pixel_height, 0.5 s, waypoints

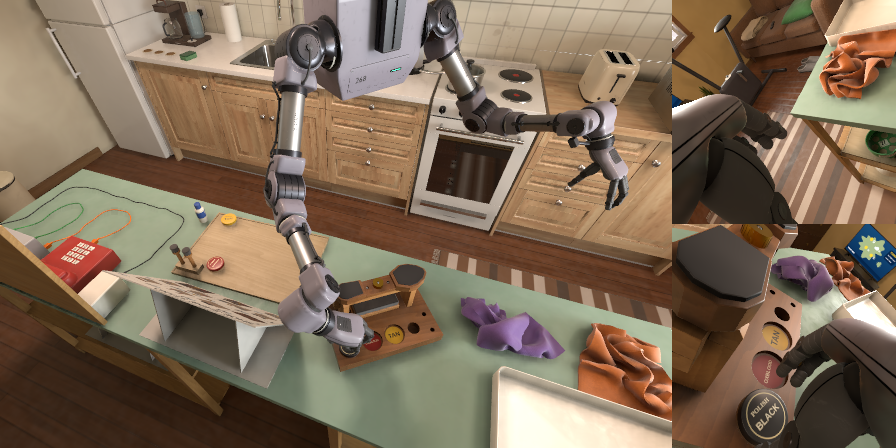R 20 806 366, 0 100 1, 100 -1 9, 64, tips 15 7 125, 24 86 126, 5 86 125, -11 40 65, -27 38 59. L 749 636 727, 0 100 0, -53 0 85, 96, tips 15 12 123, 26 -105 124, 5 -106 125, -16 -106 122, -40 -102 103. Base. Camera 892, -1 72 69, 100 1 0

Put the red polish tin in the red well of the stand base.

R313301200499535500499t500500500i500499500m500500500r500500501l500500501 L590193256 B500500500
